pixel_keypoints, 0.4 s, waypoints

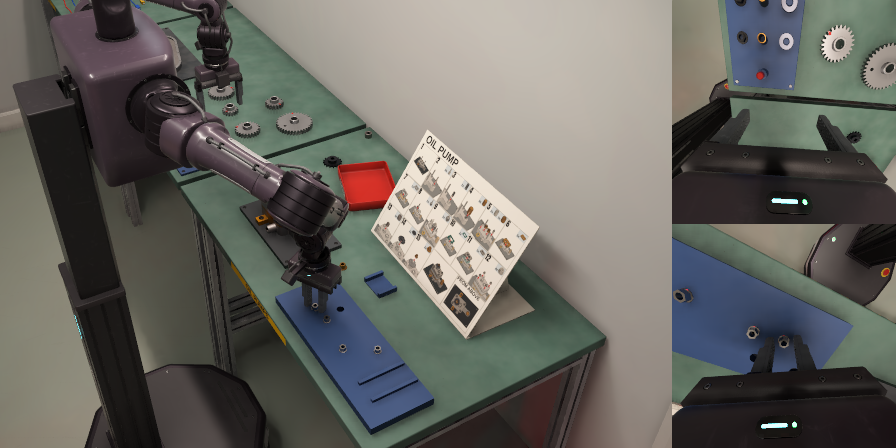R -47 179 1737, 0 78 63, -86 -33 40, 27. L -314 -326 2110, 0 77 63, 87 -32 38, 98. Base. Camera 1256, 0 -77 -63

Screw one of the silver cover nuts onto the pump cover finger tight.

R478559499482620503475614497 L381262500405313500365329500 B500500500
